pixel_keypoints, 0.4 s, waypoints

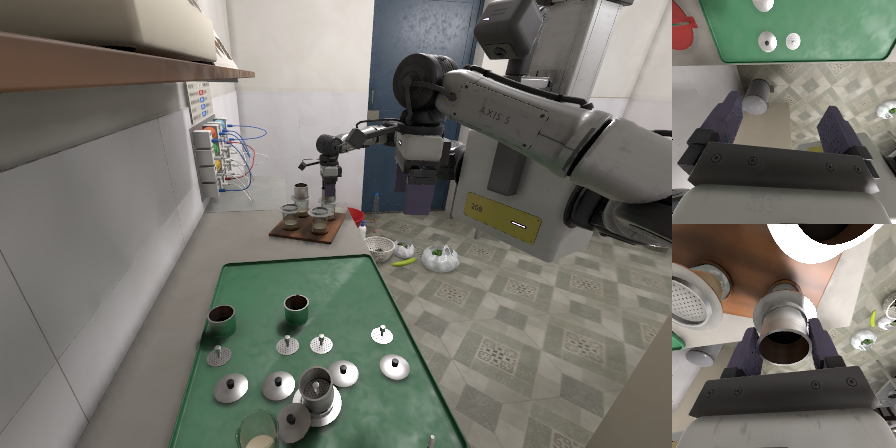R -29 -130 1194, -2 90 43, -17 -43 89, 56. L 126 -48 519, -2 90 43, 4 -43 90, 94. Base. Camera 1329, 2 -90 -43

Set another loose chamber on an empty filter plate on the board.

R492403500493455495490443506 L583345501
